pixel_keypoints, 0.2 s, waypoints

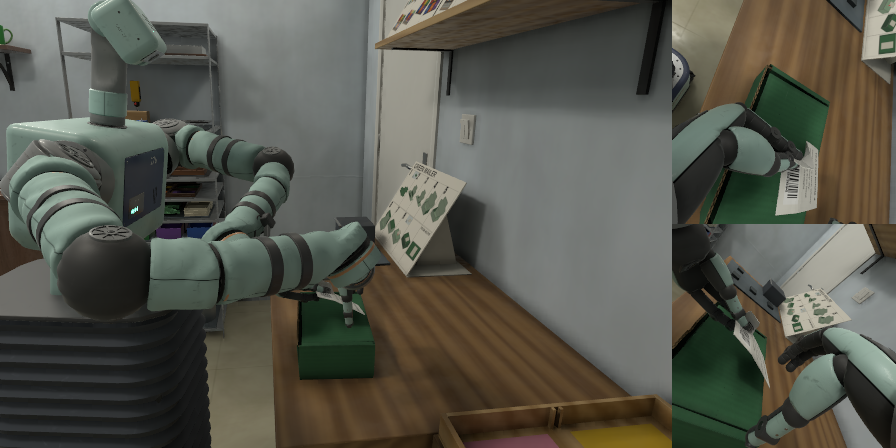R 28 133 792, 4 83 55, 20 -55 81, 68, tips 9 -10 103, 18 71 105, 4 71 105. L -31 127 870, 97 22 9, 21 -58 -79, 0, tips 12 -37 105, 19 -38 104, 4 -38 105. Camera 1276, 2 -96 -27

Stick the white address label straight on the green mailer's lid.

R514530501511641498520586503t500500500i500499500m501500500 L420580497484596496482604496t506489495i498506497m500503498
